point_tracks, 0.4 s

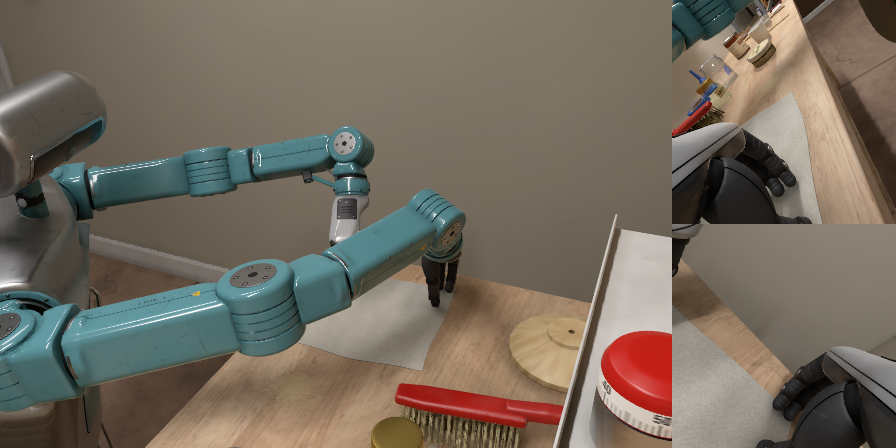R 174 114 1083, 5 88 48, 39 -46 80, 31, tips 15 24 124, 21 70 125, 4 70 125. L 15 87 1148, 5 88 48, 7 -48 88, 32, tips 15 -23 124, 21 -70 126, 4 -71 125. Camera 642, -5 -88 -48
0: (440.1, 228.5, 1.025)
1: (434.3, 299.2, 1.062)
2: (442.3, 282.5, 1.103)
3: (0.015, 0.024, 0.124)
4: (0.021, 0.070, 0.125)
5: (0.004, 0.070, 0.125)
10: (340.4, 211.8, 1.091)
11: (344.4, 263.8, 1.171)
12: (342.6, 279.7, 1.125)
13: (0.015, -0.023, 0.124)
14: (0.021, -0.070, 0.126)
15: (0.004, -0.071, 0.125)

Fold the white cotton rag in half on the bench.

0: (440.8, 230.7, 1.027)
1: (435.6, 299.5, 1.068)
2: (441.9, 286.3, 1.101)
3: (0.015, 0.030, 0.123)
4: (0.021, 0.067, 0.125)
5: (0.004, 0.066, 0.124)
10: (340.8, 213.8, 1.093)
11: (344.6, 265.3, 1.173)
12: (342.9, 281.3, 1.128)
13: (0.015, -0.024, 0.124)
14: (0.021, -0.070, 0.125)
15: (0.004, -0.070, 0.125)
